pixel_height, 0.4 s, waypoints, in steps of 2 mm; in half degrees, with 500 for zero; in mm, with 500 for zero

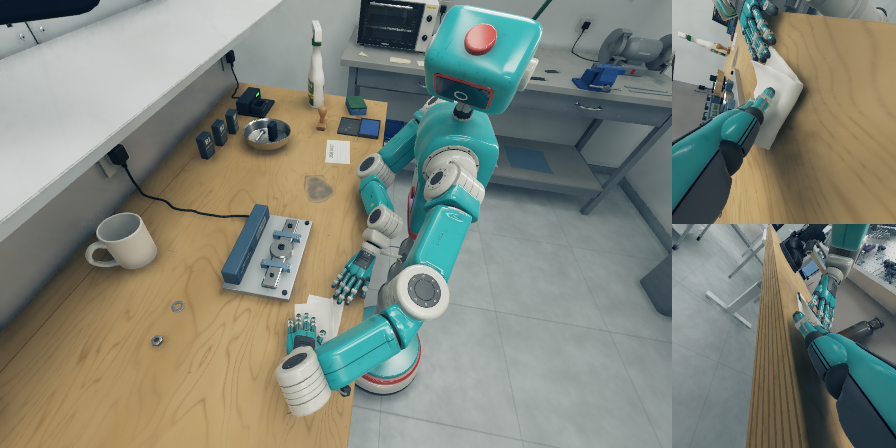R 81 599 360, -17 95 -26, -51 -31 -80, 20, tips 37 69 49, 18 94 64, 2 102 67, -11 95 65, -27 81 56. L -25 580 209, -19 98 4, -9 2 -100, 20, tips 37 -69 49, 18 -96 63, 4 -102 66, -12 -97 63, -26 -81 56. Camera 1550, 5 73 68, 100 -6 0

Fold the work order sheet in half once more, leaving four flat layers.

R355290474501500499485t500500501i500500499m502487512r500500499l500500500 L308354484498492500484t499500500i499504505m499506508r500499499l500500500
